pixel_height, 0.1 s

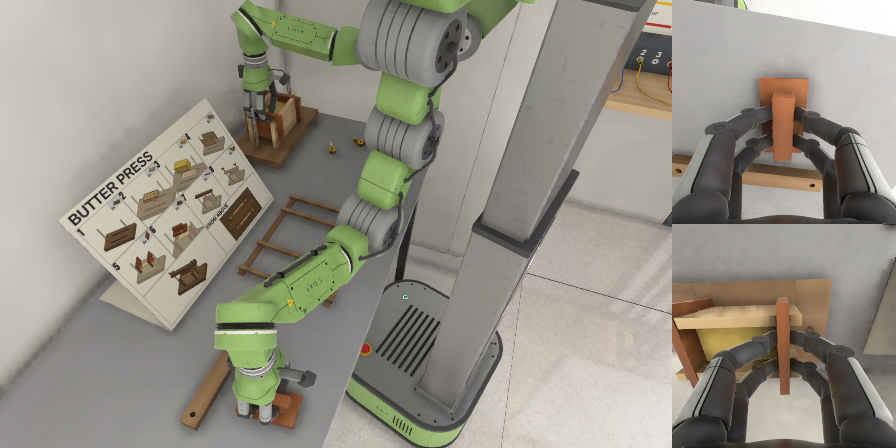R -199 704 1057, 0 100 -1, -35 -1 -94, 5, tips 19 -10 146, 18 11 146, -18 10 146, -18 -11 145. L -117 782 305, 0 100 0, -25 0 -97, 16, tips 18 15 146, 18 -17 146, -18 -17 146, -18 15 146. Base. Camera 819, 0 74 68, 100 0 0

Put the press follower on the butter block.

R262115108500500500495t500530482i500458468m500458468r500541470 L267398037500500500485t500485493i500524489m500524489r500477489
